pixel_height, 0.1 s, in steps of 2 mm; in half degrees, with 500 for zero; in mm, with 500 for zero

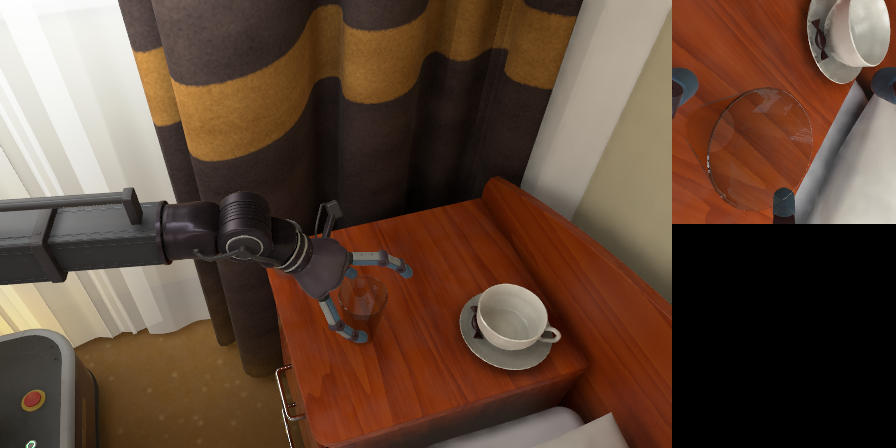R 57 725 506, 70 71 7, 44 -35 -83, 120, tips 0 -68 147, 59 34 147, -59 34 147. Camera 1384, 0 75 67, 100 0 0

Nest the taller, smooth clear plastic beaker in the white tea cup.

R370291330500500500486t500512502i500500500m509495501
